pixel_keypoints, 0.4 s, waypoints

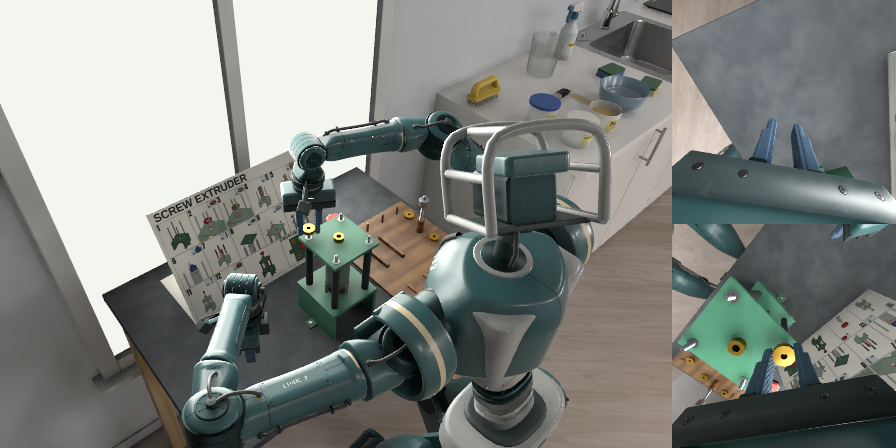R -61 9 1203, -2 73 68, -98 11 -14, 27. L -185 277 1176, -3 73 69, -13 -68 72, 22. Base. Camera 1090, 2 -73 -68

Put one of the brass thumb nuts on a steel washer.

R471445503476506501468508504 L410638500 B500500500
